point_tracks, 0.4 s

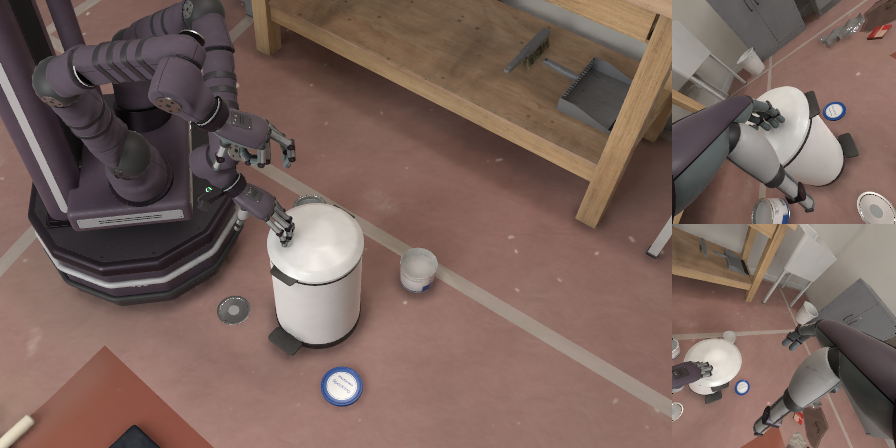R -164 -120 1454, 0 60 80, 99 -11 8, 114, tips 15 -25 137, 24 109 141, 6 109 141, -9 32 73, -23 31 65. L -191 26 1904, 5 61 79, -93 -26 26, 114, tips 15 25 137, 21 -109 141, 4 -108 141, -13 -110 136, -28 -111 118. Camera 1931, 0 -60 -80
0: (244.2, 117.1, 1.358)
1: (215.4, 164.7, 1.449)
2: (284.7, 157.8, 1.460)
3: (0.015, -0.025, 0.137)
4: (0.024, 0.109, 0.141)
5: (0.006, 0.109, 0.141)
6: (-0.009, 0.032, 0.073)
7: (-0.023, 0.031, 0.065)
10: (253.2, 203.4, 1.809)
11: (236.1, 226.1, 1.921)
12: (283.9, 240.3, 1.886)
13: (0.015, 0.025, 0.137)
14: (0.021, -0.109, 0.141)
15: (0.004, -0.108, 0.141)
16: (-0.013, -0.110, 0.136)
17: (-0.028, -0.111, 0.118)

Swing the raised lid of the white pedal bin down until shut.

0: (243.8, 125.6, 1.381)
1: (218.2, 172.2, 1.468)
2: (277.1, 166.4, 1.482)
3: (0.015, -0.013, 0.140)
4: (0.024, 0.096, 0.141)
5: (0.006, 0.096, 0.141)
6: (-0.009, 0.032, 0.070)
7: (-0.022, 0.031, 0.063)
10: (254.5, 197.5, 1.800)
11: (234.7, 219.1, 1.911)
12: (282.6, 235.5, 1.881)
13: (0.015, 0.024, 0.137)
15: (0.009, -0.115, 0.143)
